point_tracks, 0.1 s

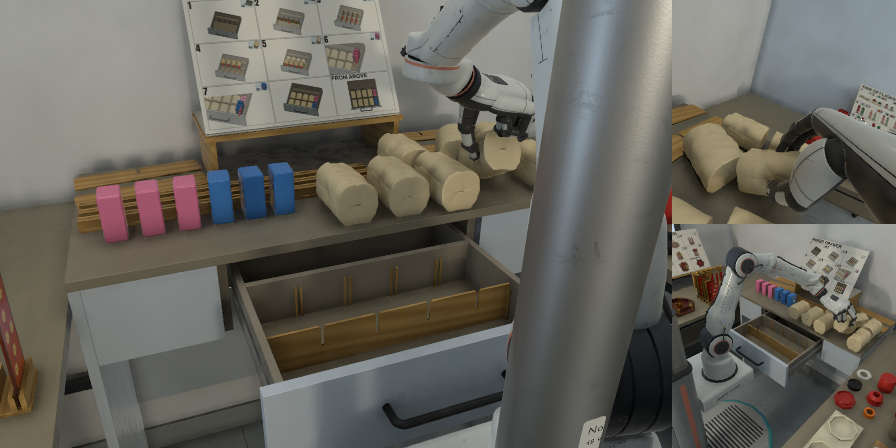R 305 -157 1105, 17 66 73, 90 -40 16, 51, tips 22 28 177, 33 99 177, 9 101 178, -14 60 82, -31 58 74. Base. Camera 583, -1 -90 -44
0: (493.6, 91.6, 1.018)
1: (475.8, 149.7, 1.100)
2: (506.7, 136.0, 1.111)
3: (0.022, 0.028, 0.177)
4: (0.033, 0.099, 0.177)
5: (0.009, 0.101, 0.178)
6: (-0.014, 0.060, 0.082)
7: (-0.031, 0.058, 0.074)
base: (0.000, 0.000, 0.000)

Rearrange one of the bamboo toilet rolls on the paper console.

0: (494.9, 94.7, 1.014)
1: (480.2, 151.2, 1.097)
2: (504.6, 140.3, 1.106)
3: (0.022, 0.034, 0.176)
4: (0.033, 0.097, 0.177)
5: (0.009, 0.097, 0.177)
6: (-0.015, 0.060, 0.082)
7: (-0.030, 0.058, 0.074)
